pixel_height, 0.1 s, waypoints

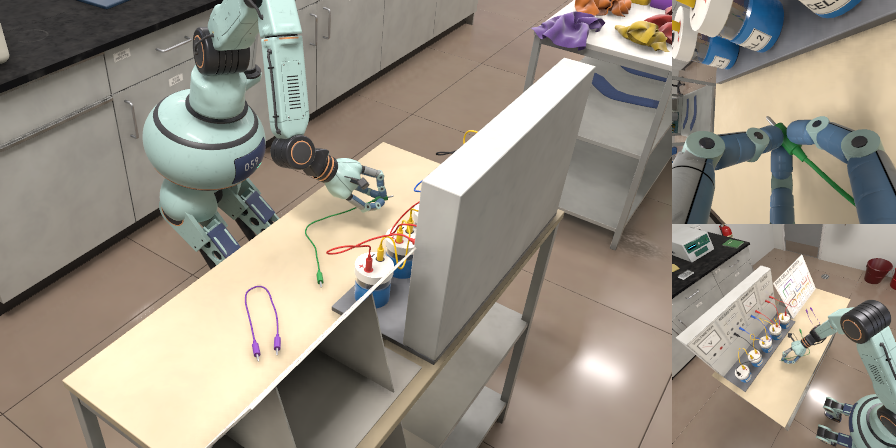R 121 926 1306, 77 60 22, -59 80 -10, 7, tips 0 -10 143, 12 4 144, -12 4 144. Base. Camera 984, 1 61 79, 100 -2 0

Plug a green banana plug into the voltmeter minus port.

R396157106522501472493t500500500i492499497m507499497
